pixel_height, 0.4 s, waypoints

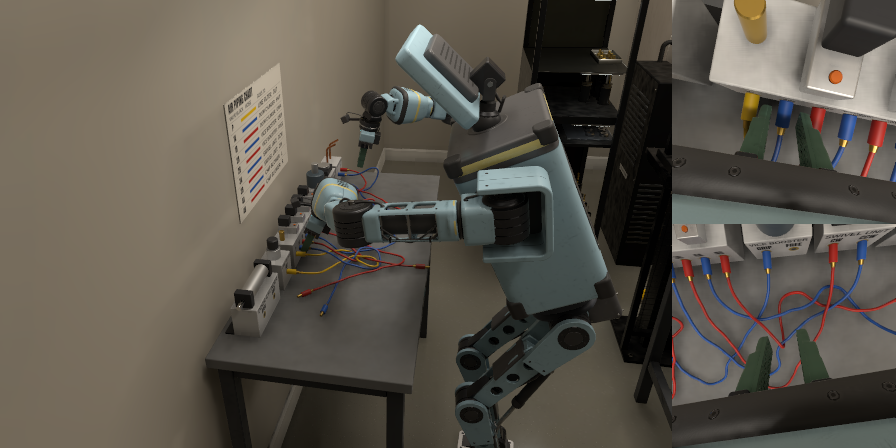R 56 733 1776, -23 97 2, 7 0 100, 28. L -125 867 1451, -41 91 9, 22 0 98, 28. Base. Camera 916, -2 48 88, 100 4 0

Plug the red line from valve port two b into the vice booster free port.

R350179162500487504500 L310238084499500495500
